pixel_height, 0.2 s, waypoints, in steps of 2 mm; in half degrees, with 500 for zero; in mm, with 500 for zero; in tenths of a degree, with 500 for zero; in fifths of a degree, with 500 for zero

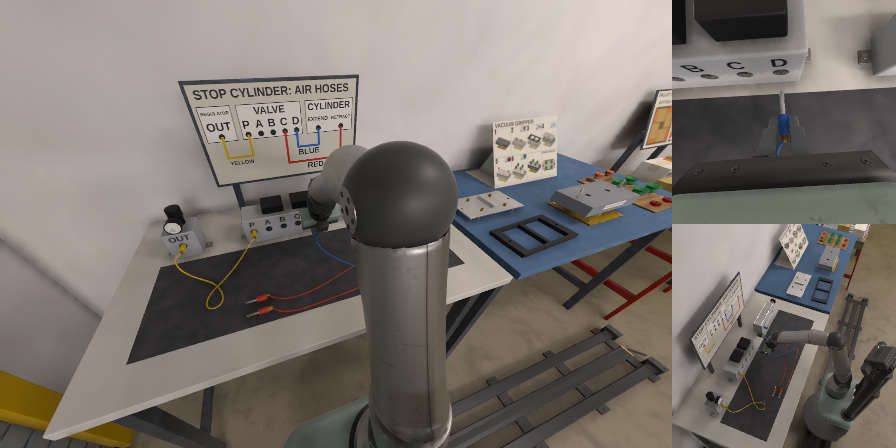R -64 485 568, -15 91 40, 94 0 34, 13. Base. Head -18 39. Camera 1398, 0 63 78, 100 0 0

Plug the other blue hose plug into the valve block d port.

R315228454500503500487 B500500500 E501500
